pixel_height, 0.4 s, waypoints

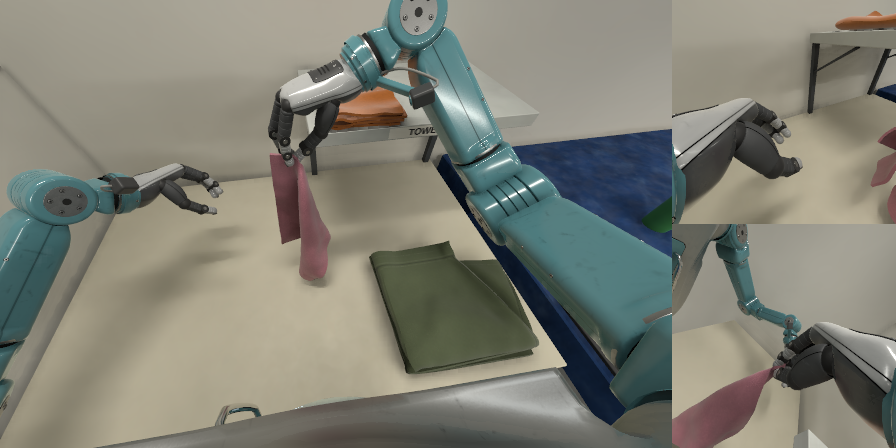R -63 225 308, -34 94 -10, -89 -35 -29, 0, tips 14 44 123, 22 56 125, 4 50 123. L -263 372 354, 61 79 11, 11 5 -99, 36, tips 15 -21 124, 21 -72 125, 4 -72 125. Base. Head -8 52. Camera 569, 0 79 61, 100 0 0

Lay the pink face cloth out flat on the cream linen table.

R294155344t502513495i498488495m500498499 L240230163508467457501t500500500i500500500m500500500 B500500500
